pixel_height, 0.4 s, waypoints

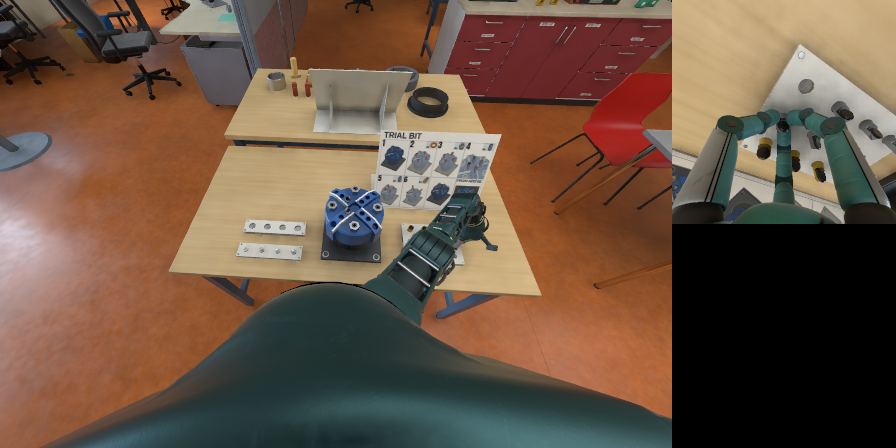R 432 735 377, 0 100 0, -100 0 4, 11, tips 0 -15 152, 11 6 152, -12 7 153. Camera 767, 0 85 53, 100 0 0

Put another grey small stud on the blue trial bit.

R460234088500500500489t500509496i490494494m511493494
